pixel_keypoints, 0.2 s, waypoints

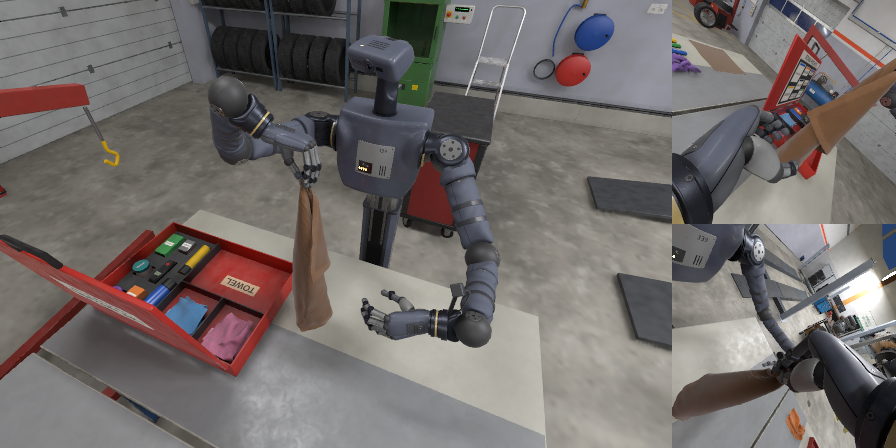R -68 -99 698, 18 86 47, 98 -19 -2, 0, tips 10 40 125, 24 47 125, 3 53 128, -13 47 122, -28 49 110. L 98 184 770, -52 -32 79, 84 -34 42, 43, tips 15 -18 124, 22 -76 126, 4 -76 126, -13 -76 122, -28 -78 109. Base. Camera 982, 1 -74 -67

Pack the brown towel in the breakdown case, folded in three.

R455350504464431505473429506t507525490i496489495m501488494r500500500l500501500 L566649496546597500523615498t500500500i500500500m500500500r500500500l500500500 B500500500
